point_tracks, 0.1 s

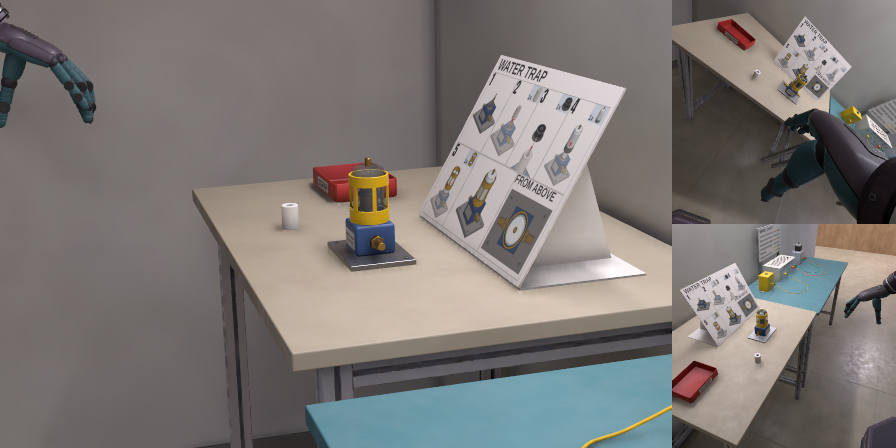R -409 -152 1569, 4 96 26, 97 -10 23, 96, tips 15 -12 123, 21 106 124, 4 106 125, -13 107 122, -28 104 102. Base. Camera 494, -3 -96 -26
0: (33.5, 28.4, 1.538)
1: (-0.2, 118.2, 1.556)
2: (85.0, 111.6, 1.583)
3: (0.015, -0.012, 0.123)
4: (0.021, 0.106, 0.124)
5: (0.004, 0.106, 0.125)
6: (-0.013, 0.107, 0.122)
7: (-0.028, 0.104, 0.102)
base: (0.000, 0.000, 0.000)

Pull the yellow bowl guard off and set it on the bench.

0: (35.0, 28.9, 1.539)
1: (1.0, 118.5, 1.556)
2: (86.1, 112.2, 1.584)
base: (0.035, 0.000, 0.000)
